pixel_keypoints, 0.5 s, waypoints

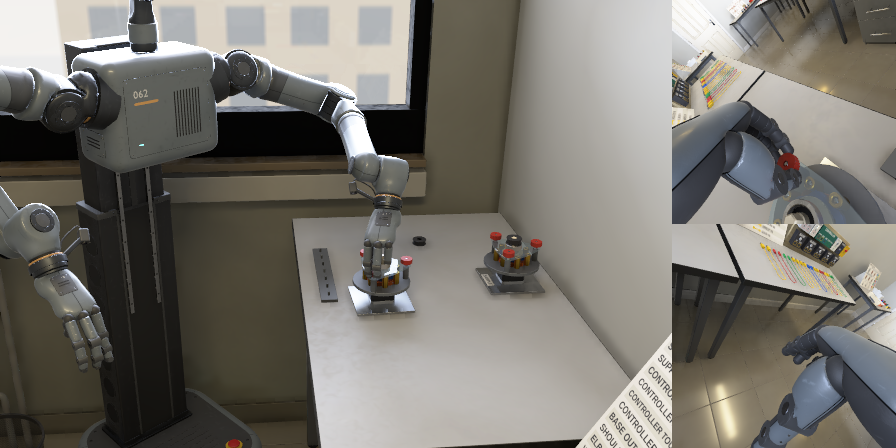R -440 210 1316, -1 92 40, 71 29 -64, 96, tips 17 -13 122, 29 106 123, 6 107 125, -18 107 121. L 87 102 1696, -1 92 40, 20 -39 90, 17, tips 20 -30 123, 25 -65 124, 6 -62 124, -14 -43 56. Base. Camera 883, 1 -92 -40

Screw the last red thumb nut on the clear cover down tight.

R241587500t500500500i500500500 L539492500537561495536568503t496476491i499514495m500511495r500500500 B500500500
